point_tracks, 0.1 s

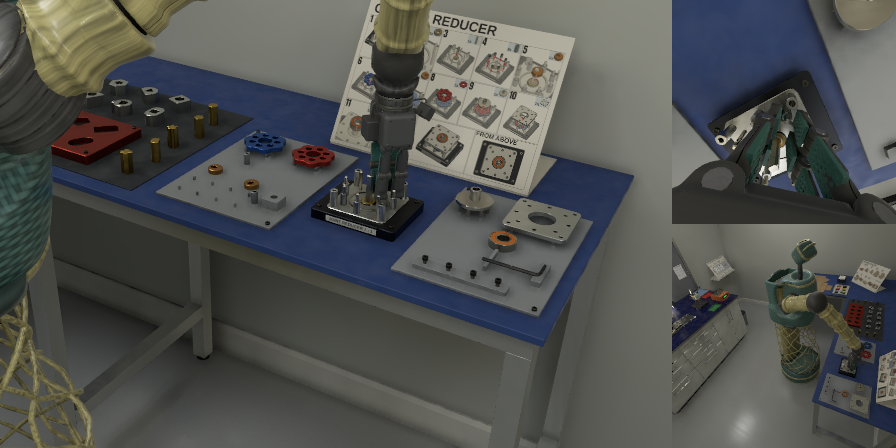R 88 -67 1476, -4 86 50, 28 49 -82, 18. Base. Camera 722, 5 -87 -50
0: (391.1, 120.3, 1.416)
1: (382.1, 179.4, 1.492)
2: (389.4, 189.2, 1.461)
base: (0.000, 0.000, 0.000)

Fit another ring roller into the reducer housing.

0: (391.2, 119.8, 1.416)
1: (381.4, 177.8, 1.495)
2: (390.2, 189.9, 1.458)
